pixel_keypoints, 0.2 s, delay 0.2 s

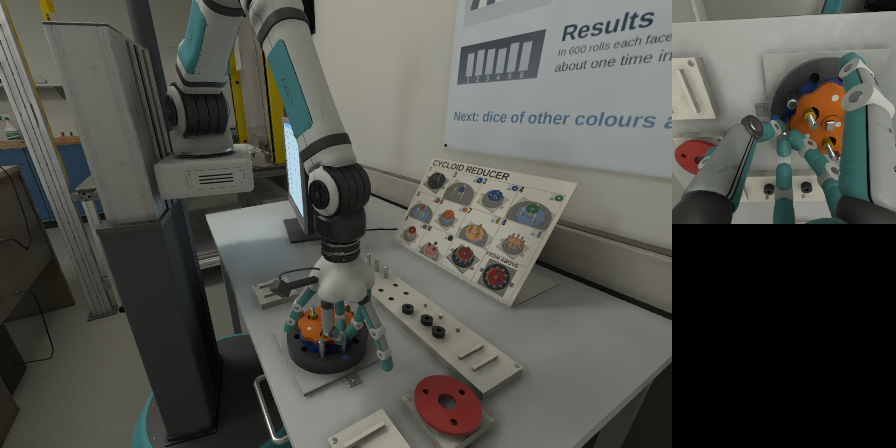R 12 185 517, 3 93 36, 48 -33 81, 6, tips 0 -11 146, 91 -29 145, 6 9 146, -7 9 147, -89 -29 145. Base. Camera 436, -3 -93 -37

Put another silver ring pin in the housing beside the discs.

R504569502503666506508655497t500520487i498500500m488486489r512483487l500500500 B500500500
